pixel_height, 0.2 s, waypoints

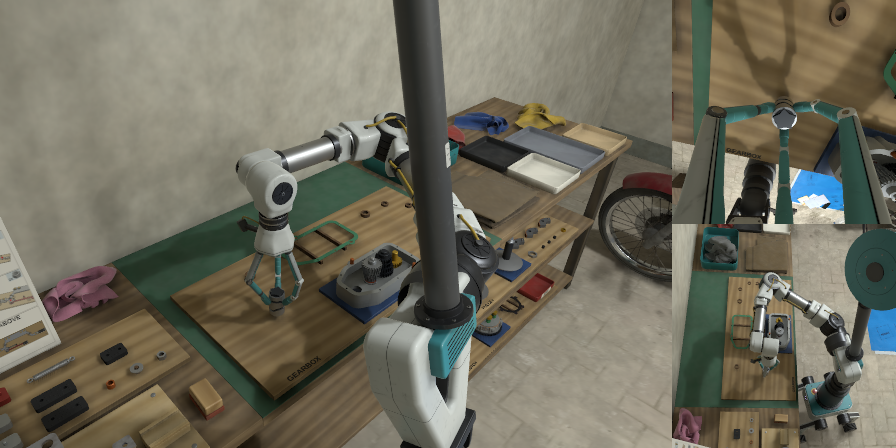R -108 799 876, 0 100 0, 85 0 52, 30, tips 0 -21 199, 18 11 199, -18 11 199. Base. Camera 872, 2 56 83, 100 -3 0

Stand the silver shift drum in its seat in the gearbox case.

R279295078501499500485t500521493i476485490m525484489 B500500500
